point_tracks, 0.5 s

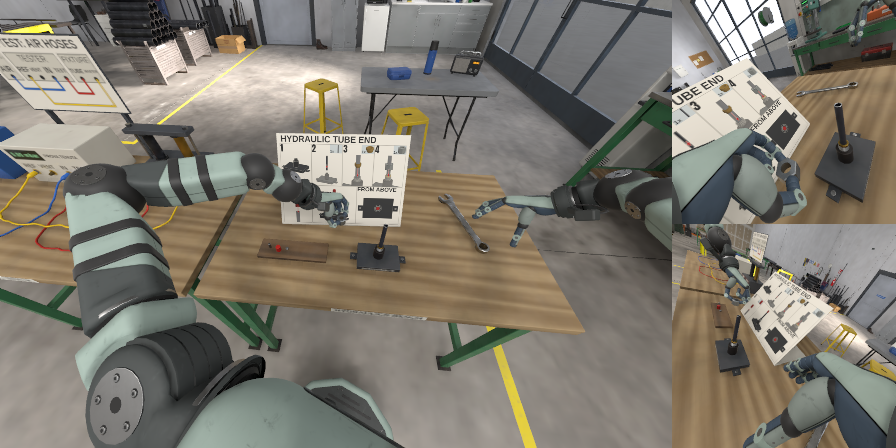R 378 10 534, -36 75 55, -50 -66 56, 81, tips 13 -10 103, 18 89 104, 3 89 105, -11 90 102. L 16 -8 622, 35 77 54, -54 64 -55, 11, tips 15 -22 91, 14 -55 92, 5 -38 53, -8 -35 47. Base. Head 25 49. Camera 613, 0 -65 -76
0: (537.2, 184.9, 0.467)
1: (513.7, 242.3, 0.505)
2: (475.7, 213.9, 0.562)
3: (0.013, -0.010, 0.103)
4: (0.018, 0.089, 0.104)
5: (0.003, 0.089, 0.105)
6: (-0.011, 0.090, 0.102)
10: (324.4, 182.8, 0.558)
11: (337.8, 223.6, 0.614)
12: (343.8, 216.6, 0.631)
13: (0.015, -0.022, 0.091)
14: (0.014, -0.055, 0.092)
15: (0.005, -0.038, 0.053)
16: (-0.008, -0.035, 0.047)
base: (0.000, 0.000, 0.000)
head: (0.442, 0.859)

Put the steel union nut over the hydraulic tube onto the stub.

0: (537.8, 185.1, 0.467)
1: (514.2, 242.5, 0.505)
2: (476.1, 214.1, 0.562)
10: (356.5, 177.7, 0.521)
11: (370.0, 218.6, 0.584)
12: (372.5, 213.5, 0.596)
13: (0.015, -0.028, 0.088)
14: (0.016, -0.048, 0.089)
16: (-0.008, -0.036, 0.046)
